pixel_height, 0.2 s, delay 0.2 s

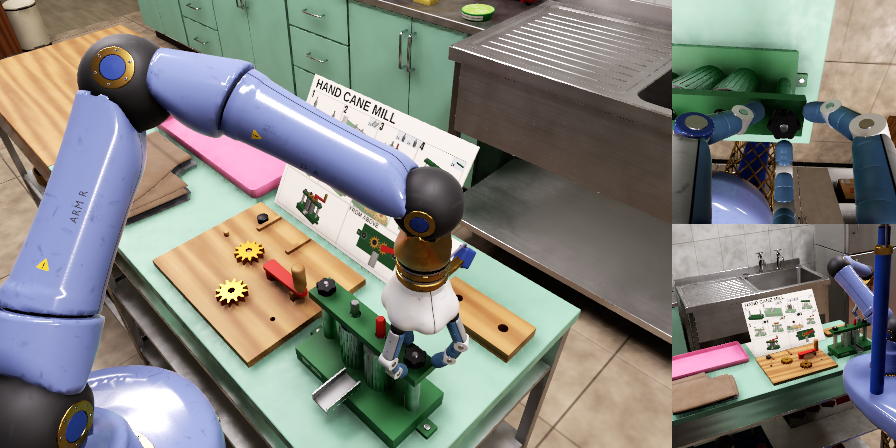R 75 583 422, 0 100 0, 25 0 -97, 41, tips 0 -29 146, 24 14 146, -25 14 146. Base. Camera 720, -3 64 77, 100 5 0

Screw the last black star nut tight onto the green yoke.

R414353138500393500501t500500500i500500500m500500500 B500500500
